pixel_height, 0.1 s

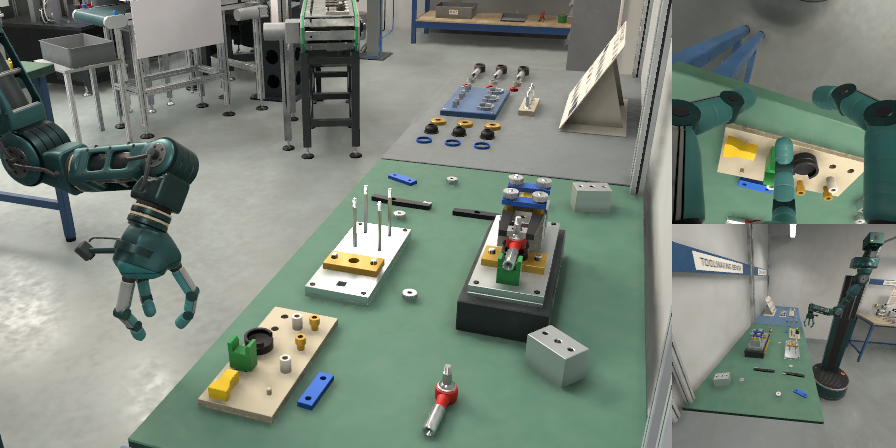R -287 605 942, 0 100 0, 51 0 86, 56, tips 0 -36 153, 31 18 153, -31 18 153. Base. Camera 699, -1 43 90, 100 2 0

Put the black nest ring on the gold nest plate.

R165310107500488500499i500500500m500500500
